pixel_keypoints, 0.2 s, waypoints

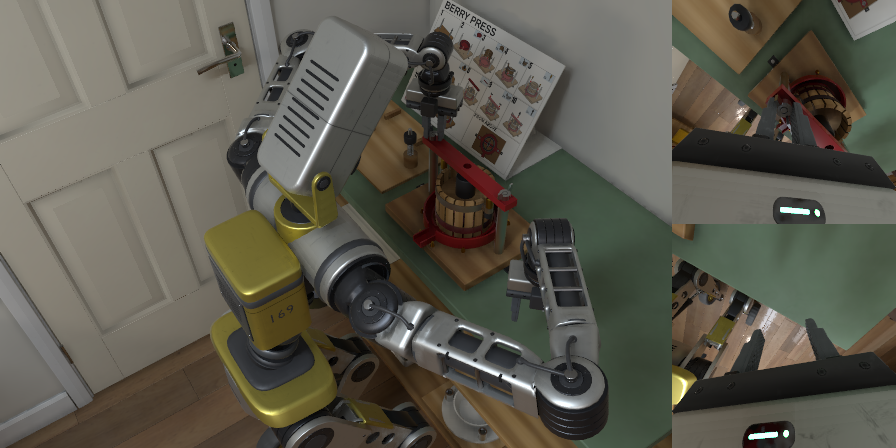R 356 165 1252, 9 69 72, 96 13 -24, 58. L 216 -201 1550, 9 68 72, 90 25 -34, 20. Base. Camera 1198, -9 -69 -72

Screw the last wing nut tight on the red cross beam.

R705571500674631500719641500 L597295500613368496581357504 B500500500
